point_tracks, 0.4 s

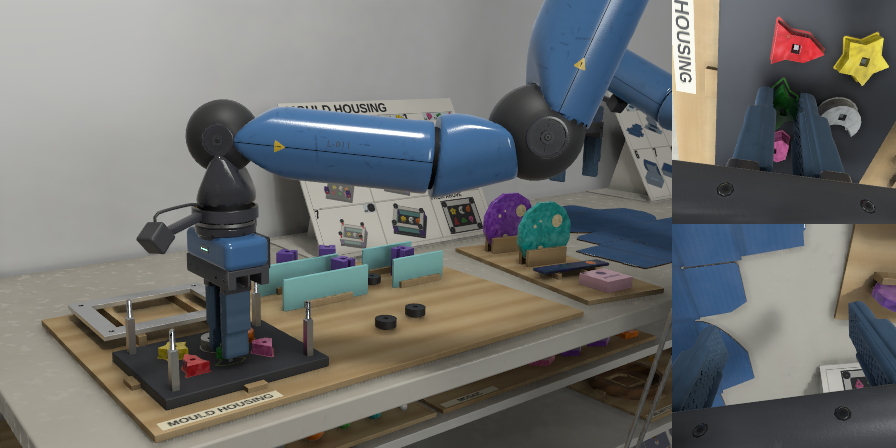R 443 -96 1414, -1 98 21, -77 13 -62, 94. L -117 128 829, 0 98 22, -59 -18 79, 18. Base. Camera 345, 1 -98 -21
0: (577.9, 106.0, 1.388)
1: (590.5, 168.6, 1.449)
2: (554.9, 173.9, 1.379)
10: (224.8, 233.2, 0.803)
11: (219.6, 335.3, 0.844)
12: (236.4, 345.7, 0.813)
base: (0.000, 0.000, 0.000)

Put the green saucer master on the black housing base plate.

0: (577.8, 106.0, 1.388)
1: (590.4, 168.6, 1.449)
2: (554.8, 174.0, 1.379)
10: (224.2, 239.0, 0.804)
11: (222.6, 343.1, 0.838)
12: (231.4, 348.8, 0.822)
